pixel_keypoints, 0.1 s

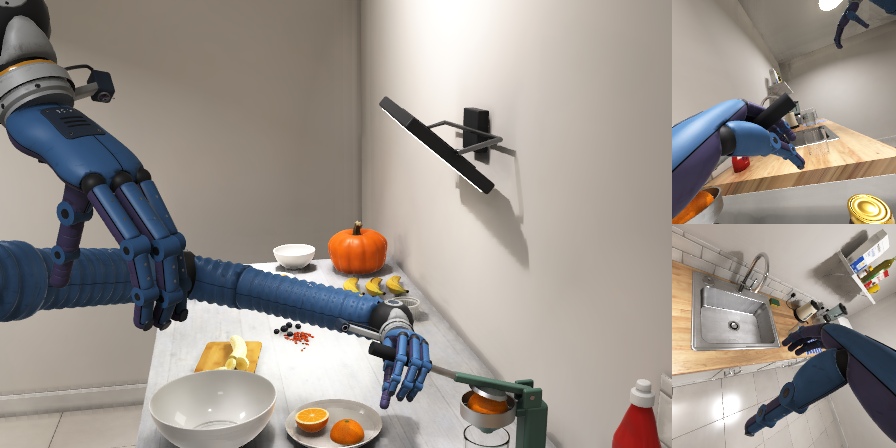R -182 54 577, 1 97 24, 82 13 -56, 116, tips 15 -27 139, 23 111 142, 6 111 142, -11 111 137. L 89 278 1162, -21 71 -67, -40 56 72, 25, tips 15 -22 144, 23 -63 142, 6 -62 143, -10 -63 138. Camera 768, -1 -97 -24

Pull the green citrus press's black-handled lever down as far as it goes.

R262377501225576501332622501 L562673501545774505557757501t500500500i500501499
